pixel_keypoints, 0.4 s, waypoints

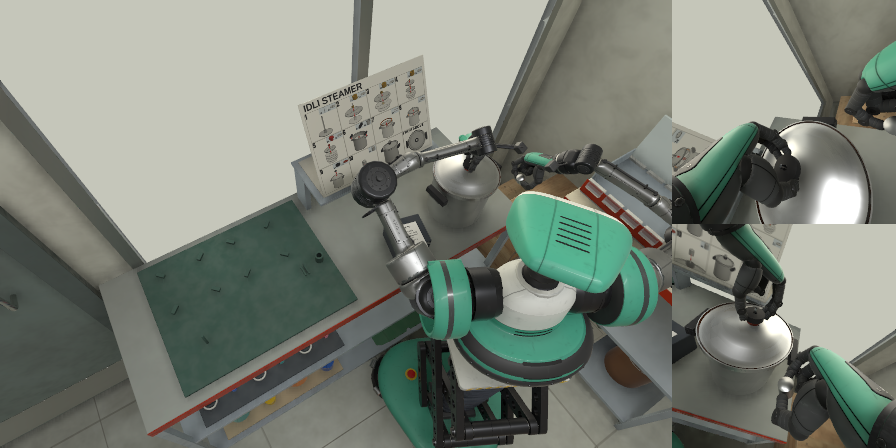R 561 -129 1322, -23 61 76, -41 -77 49, 8, tips 17 30 106, 18 63 108, 6 45 63, -10 43 56, -22 42 51. L 418 -190 1328, 1 55 83, -18 82 -54, 34, tips 15 -21 124, 24 -69 125, 6 -70 125, -10 -43 56, -22 -42 51. Base. Camera 1252, 0 -54 -84

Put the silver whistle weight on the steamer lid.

R703393500682439502678432499t500504498i501495498m500500500r500500500l500500500 L645366502628412508638404495t503480495i499509498m500509497r500500500l500500500 B500500500
